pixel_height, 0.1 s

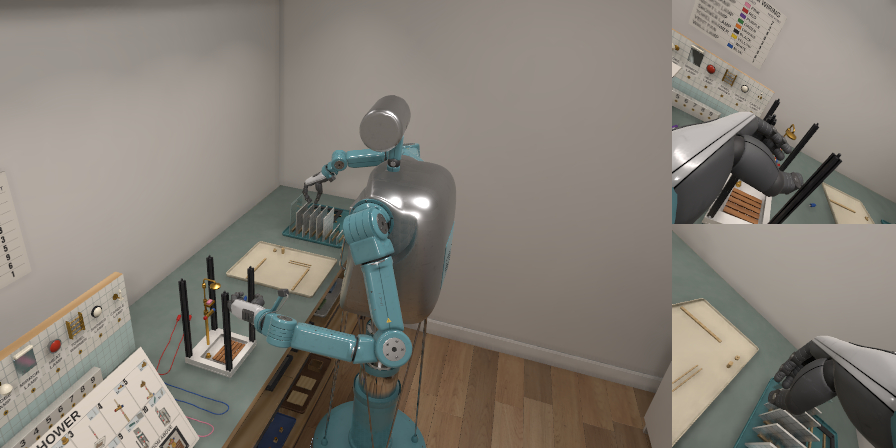R -50 880 1924, 0 100 0, -94 0 33, 14, tips 15 33 124, 21 62 125, 4 61 125. L -203 845 1160, -4 26 97, 100 0 4, 31, tips 15 -23 125, 21 -70 125, 4 -70 125. Base. Camera 1125, 3 46 89, 100 -6 0

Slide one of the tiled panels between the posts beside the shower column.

R312200245500500500501t500500500i500500500m500500500 L248296281500500500499t500500500i500500500m500500500 B501495500
